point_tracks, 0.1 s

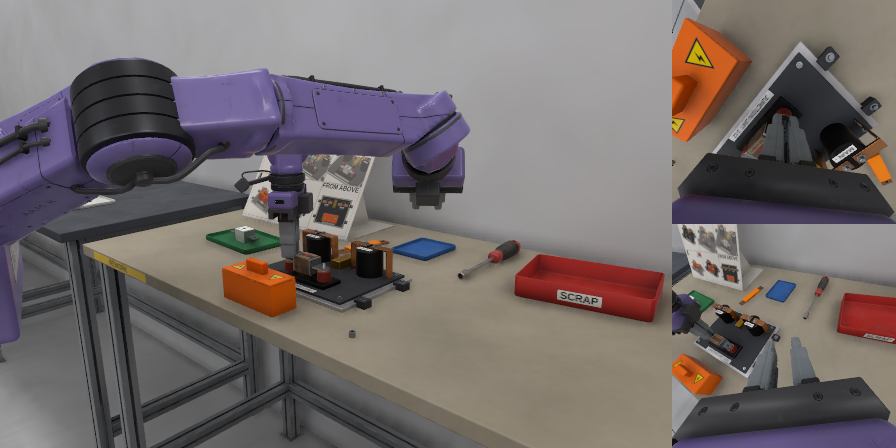R 140 -39 841, 14 35 93, 99 2 -16, 22. L -90 51 1080, 2 97 25, 24 -25 94, 9. Base. Camera 381, -2 -97 -25
0: (427.4, 161.7, 0.730)
1: (412.3, 197.2, 0.845)
2: (440.2, 197.5, 0.838)
10: (286.7, 189.2, 1.049)
11: (291.7, 247.0, 1.093)
12: (287.1, 251.4, 1.066)
base: (0.000, 0.000, 0.000)

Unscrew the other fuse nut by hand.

0: (427.5, 161.8, 0.730)
1: (412.4, 197.3, 0.845)
2: (440.3, 197.6, 0.838)
10: (287.3, 189.3, 1.049)
11: (293.1, 246.5, 1.097)
12: (286.8, 252.4, 1.060)
base: (0.000, 0.000, 0.001)
